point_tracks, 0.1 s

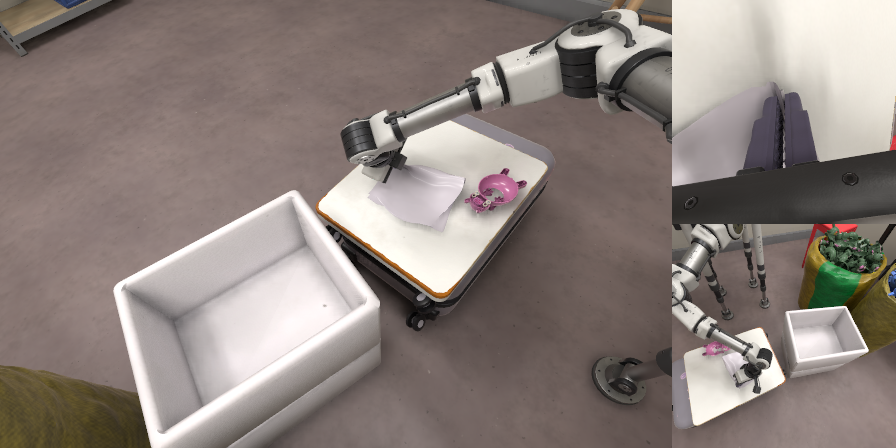R 149 -149 848, 46 1 89, 41 -89 -20, 4. Camera 897, -11 -56 -82
0: (379.5, 152.0, 0.742)
1: (394.7, 166.0, 0.850)
2: (399.2, 156.6, 0.845)

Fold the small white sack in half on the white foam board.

0: (379.9, 149.4, 0.739)
1: (393.6, 167.0, 0.849)
2: (399.2, 155.8, 0.844)
